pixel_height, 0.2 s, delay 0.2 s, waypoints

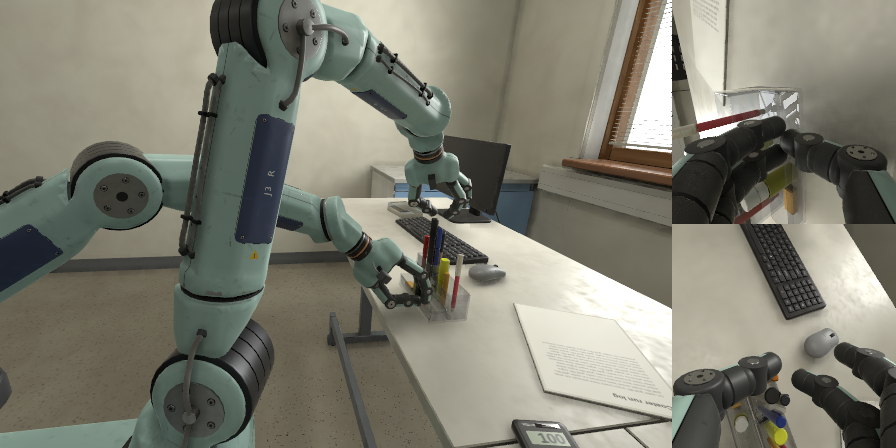R 257 213 820, 35 78 51, 93 -24 -27, 30, tips 0 -14 177, 15 59 181, -15 19 178. L 195 385 694, 74 66 14, -65 75 -12, 0, tips 0 8 176, 15 -7 178, -15 -7 178. Camera 426, 1 30 95, 100 -3 0

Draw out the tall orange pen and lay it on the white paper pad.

R435221179500501501501t500500501i500500500m500501500 L416298036500500501500t500498499i500503498m500503498
